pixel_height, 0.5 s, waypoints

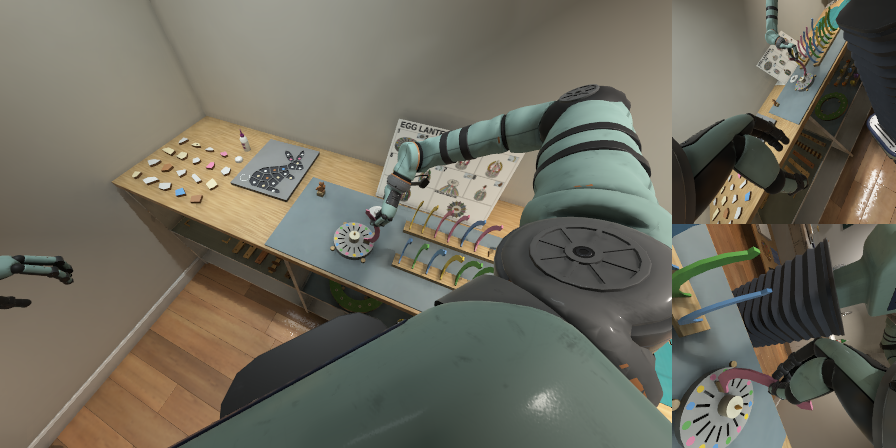R 119 536 385, -38 92 11, -25 1 -97, 1, tips 13 31 105, 18 46 105, 3 43 106. L -496 377 126, 1 100 1, -71 2 -71, 46, tips 12 -10 104, 18 -69 106, 3 -69 106. Base. Head -25 55. Camera 711, 0 82 57, 100 0 0

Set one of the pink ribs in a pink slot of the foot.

R375221173501499500499t500503499i500499500m500499499 L043289335500500500501t500500500i500500500m500500500 B500500500
